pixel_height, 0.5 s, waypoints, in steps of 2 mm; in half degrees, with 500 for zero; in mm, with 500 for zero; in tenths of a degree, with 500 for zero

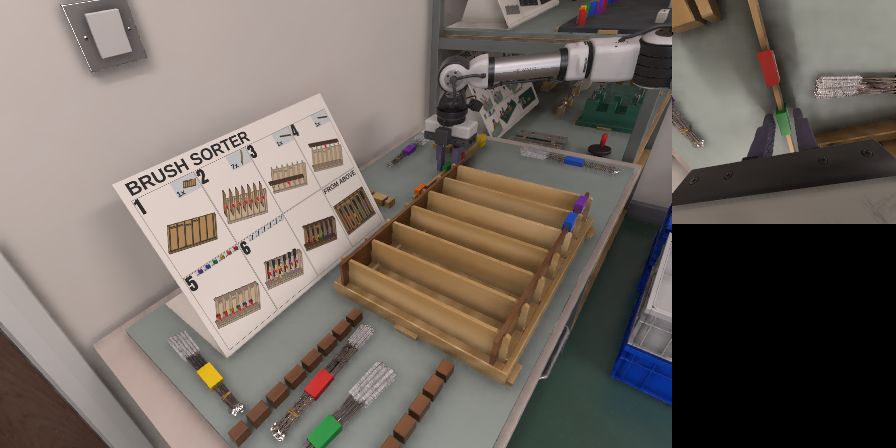R 230 470 865, 0 100 0, 75 0 -66, 26. Base. Camera 1308, -6 58 81, 99 10 0

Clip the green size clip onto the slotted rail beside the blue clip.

R447166419499500501474
